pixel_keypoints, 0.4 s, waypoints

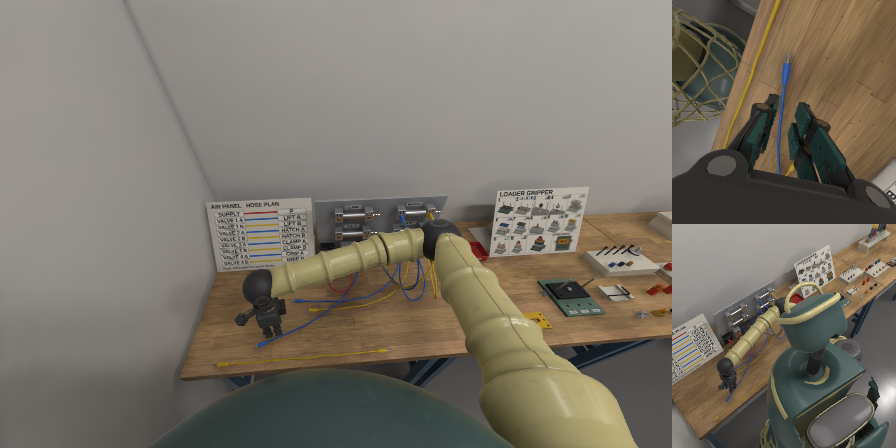R -199 327 712, -5 74 67, -24 -66 71, 24. Head 6 43. Camera 814, 0 -73 -68

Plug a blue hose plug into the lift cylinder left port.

R423634508430671507429651505 E499500
